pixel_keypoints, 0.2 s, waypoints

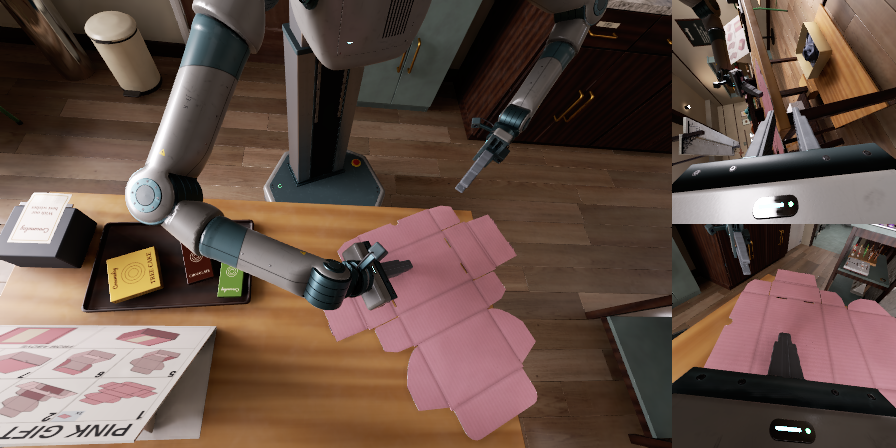R 163 99 711, 69 -2 72, 41 84 -36, 0. L 363 -112 860, -63 76 -13, 7 23 97, 32. Base. Camera 1482, 11 -43 -90

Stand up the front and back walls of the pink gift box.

R538573507565557507569568507 L658404510632452495640439496 B500500500
